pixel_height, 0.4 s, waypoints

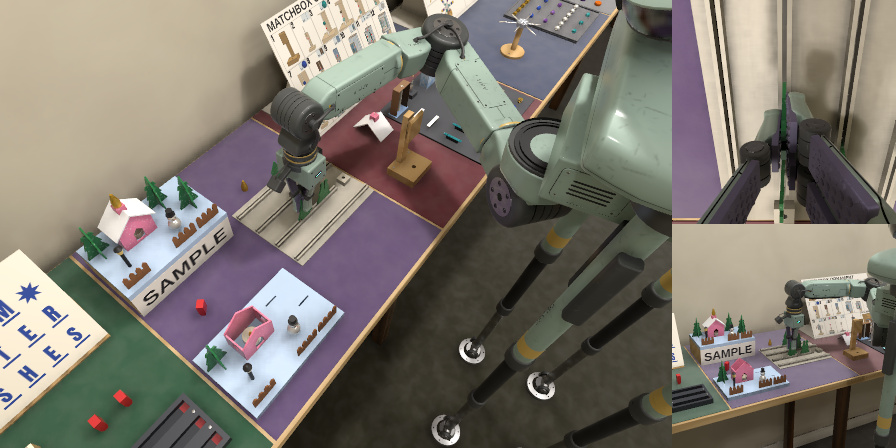R -65 765 598, 0 100 0, -79 0 62, 2. Base. Camera 827, 0 82 58, 100 0 0

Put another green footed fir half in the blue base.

R294207104500500500498 B500500500
